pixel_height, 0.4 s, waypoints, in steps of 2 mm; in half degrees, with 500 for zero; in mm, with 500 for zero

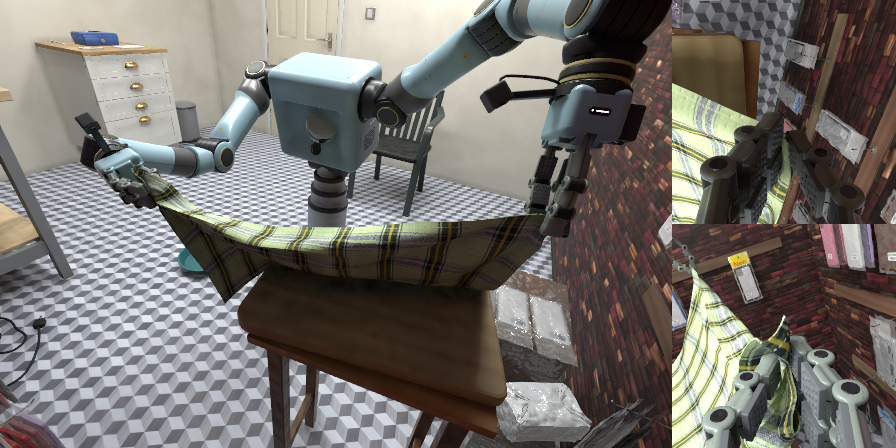R -284 256 463, 73 -1 -68, -66 25 -71, 3. L 254 181 301, -13 91 -39, -26 -41 -87, 2. Camera 1174, 4 54 84, 100 -7 0

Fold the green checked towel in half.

R139216445502505499497 L545264483497500501498
